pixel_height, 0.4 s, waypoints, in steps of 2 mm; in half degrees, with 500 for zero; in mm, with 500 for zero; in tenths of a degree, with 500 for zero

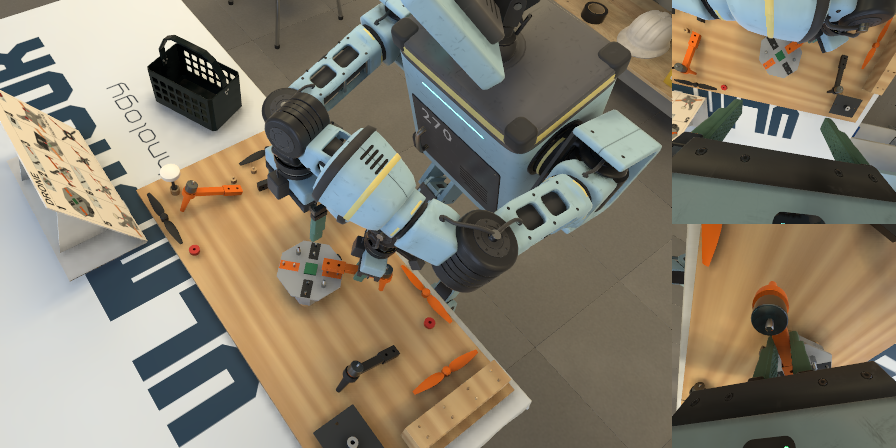R 130 1095 595, -21 98 3, -18 -1 -98, 17. L -13 801 553, 0 100 0, 59 0 -81, 110. Base. Camera 1946, 6 83 55, 100 -7 0

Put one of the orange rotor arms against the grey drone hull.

R359273421501498501483 L295208572 B500500500
